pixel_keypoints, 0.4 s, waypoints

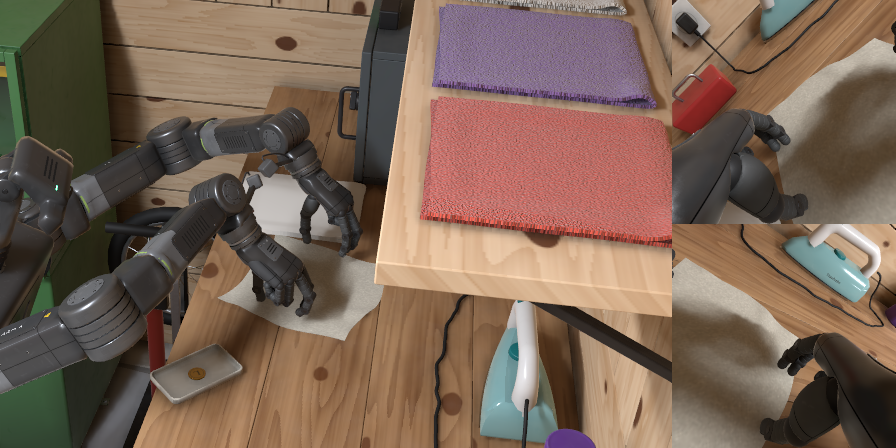R -93 131 1736, -3 79 61, 93 24 -27, 60, tips 15 9 125, 24 84 125, 6 84 125, -10 40 66, -21 39 60. L -18 35 1889, -8 86 50, -91 -26 31, 60, tips 15 -9 124, 24 -84 126, 6 -85 125, -10 -41 66, -21 -39 60. Camera 1103, 5 -83 -55

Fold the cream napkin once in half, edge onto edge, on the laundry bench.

R445546507423617507467636506t500500500i500500500m500500500r500500499l500500499 L494454506471531505507547506t500501500i500500500m500499500r500501500l501500500
